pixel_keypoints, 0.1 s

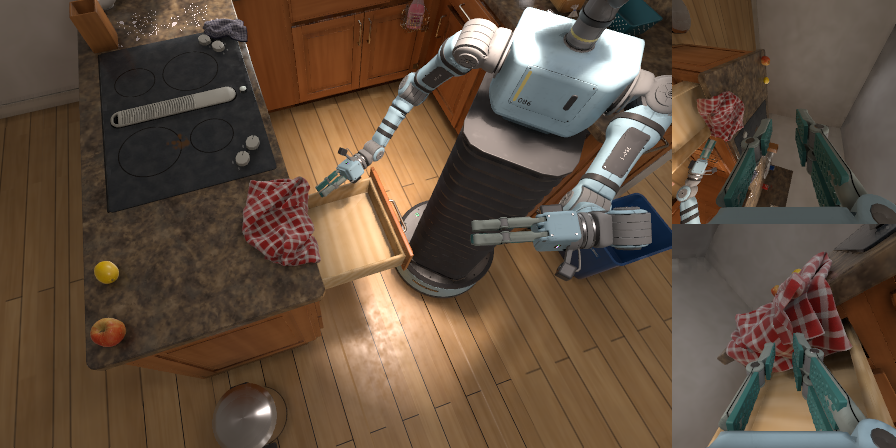R -39 -115 1254, -75 63 -21, -48 -28 83, 22. L 270 22 676, -97 6 24, -25 -31 -92, 30. Camera 1970, 0 -44 -90

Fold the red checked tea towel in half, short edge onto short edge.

R512414501490448500483444497 L716511500
